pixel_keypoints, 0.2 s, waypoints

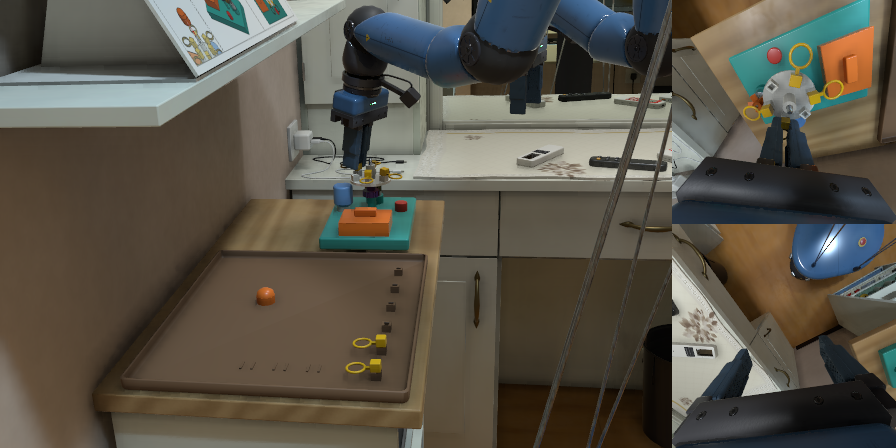R 366 -235 1533, 5 94 34, -48 32 -81, 94. L 32 -111 1369, -9 89 44, -63 29 -72, 11. Base. Camera 481, -5 -94 -34

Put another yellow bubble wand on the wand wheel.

R690223500 L525302500511406498524399501 B500500500
